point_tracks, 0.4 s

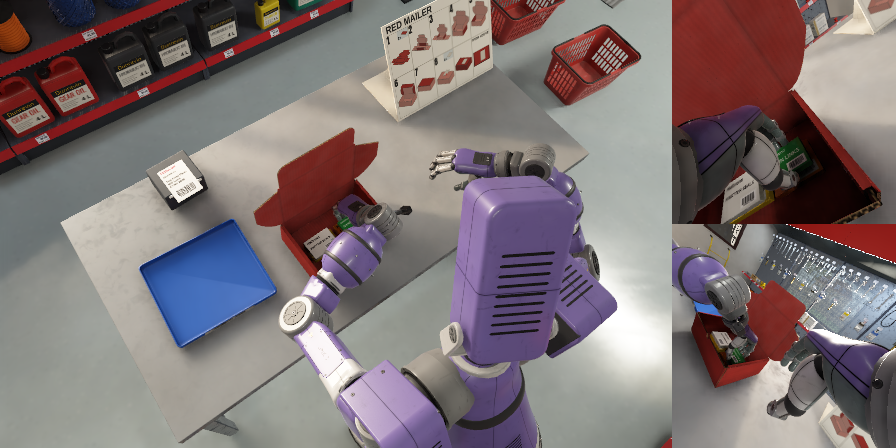R 276 -109 1208, -38 30 87, -87 -44 -23, 58, tips 15 11 125, 21 83 125, 4 83 125, -13 84 122. L 46 -11 1330, -7 41 91, 59 75 -29, 40, tips 15 -18 124, 21 -73 126, 4 -73 125, -12 -72 121. Base. Camera 1235, 6 -43 -90
0: (475.8, 159.7, 1.103)
1: (457.9, 186.6, 1.217)
2: (432.5, 172.4, 1.199)
3: (0.015, 0.011, 0.125)
4: (0.021, 0.083, 0.125)
5: (0.004, 0.083, 0.125)
6: (-0.013, 0.084, 0.122)
10: (356.8, 199.2, 1.221)
11: (358.4, 227.3, 1.321)
12: (345.3, 211.1, 1.339)
13: (0.015, -0.018, 0.124)
14: (0.021, -0.073, 0.126)
15: (0.004, -0.073, 0.125)
16: (-0.012, -0.072, 0.121)
base: (0.000, 0.000, 0.000)

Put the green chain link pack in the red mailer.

0: (475.8, 159.7, 1.103)
1: (457.9, 186.7, 1.217)
2: (432.6, 172.5, 1.199)
3: (0.015, 0.011, 0.124)
4: (0.020, 0.083, 0.125)
5: (0.003, 0.084, 0.126)
10: (356.4, 201.1, 1.228)
11: (356.4, 226.8, 1.331)
12: (346.6, 214.7, 1.344)
13: (0.015, -0.041, 0.119)
14: (0.021, -0.061, 0.123)
15: (0.005, -0.066, 0.123)
16: (-0.012, -0.069, 0.120)
